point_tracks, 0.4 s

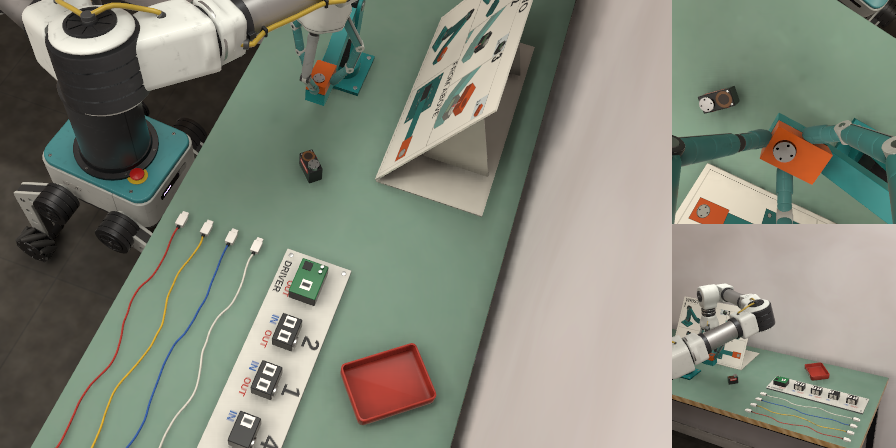R -28 -236 1263, -5 50 86, 35 -80 48, 31, tips 0 -18 197, 21 13 198, -19 12 199. Camera 1095, 6 -51 -86
0: (320.9, 27.1, 1.160)
1: (312.6, 90.7, 1.251)
2: (323.9, 68.7, 1.276)
3: (0.000, -0.018, 0.197)
4: (0.021, 0.013, 0.198)
5: (-0.019, 0.012, 0.199)

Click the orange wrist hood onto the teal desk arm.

0: (319.7, 36.1, 1.174)
1: (310.8, 99.8, 1.264)
2: (323.4, 75.2, 1.292)
3: (0.000, 0.014, 0.184)
4: (-0.027, -0.012, 0.173)
5: (0.030, -0.013, 0.172)
